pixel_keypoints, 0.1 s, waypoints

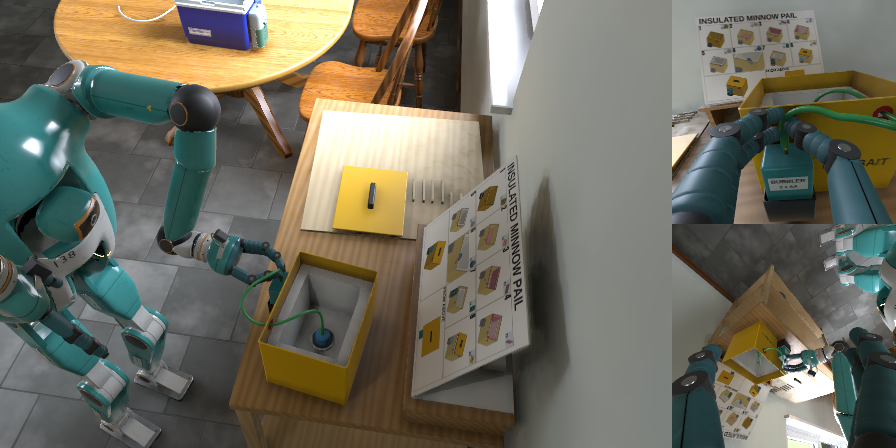R -386 137 819, 22 44 87, -71 -55 45, 126, tips 0 -75 146, 12 74 147, -12 74 147. L -124 95 1164, 95 28 -14, -31 81 -50, 0, tips 0 8 146, 12 -7 147, -12 -10 146. Base. Camera 1942, 0 -64 -77

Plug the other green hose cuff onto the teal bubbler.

R178595499 L387541499438573500442561500t500481490i500514493m500513494 B501500500
